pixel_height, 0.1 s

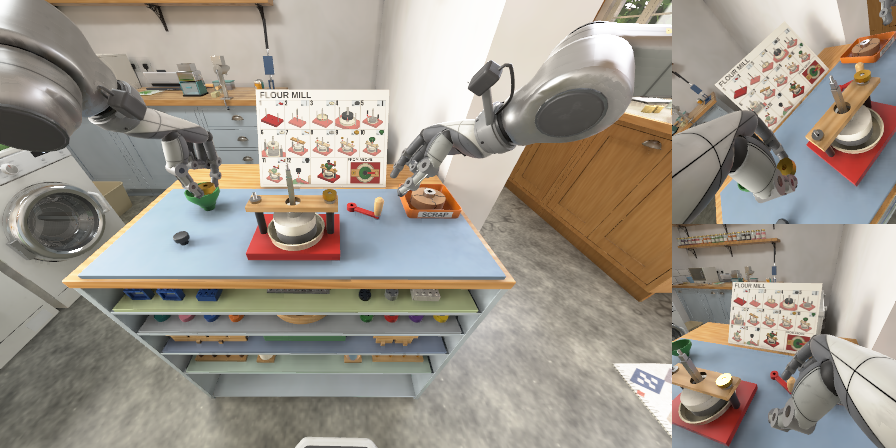R 120 201 378, -58 82 1, 2 0 100, 28, tips 14 20 134, 17 81 135, 6 47 80, -11 44 71. L -246 212 374, 0 100 0, -31 0 -95, 12, tips 15 -32 134, 16 -71 135, 7 -49 67, -11 -47 60. Camera 384, 0 63 77, 100 0 0

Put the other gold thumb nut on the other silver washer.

R399178183500500500501t500500500i500500500m500500499r500500500 L212181177500487501488t501489498i502510498m500500501r500500500
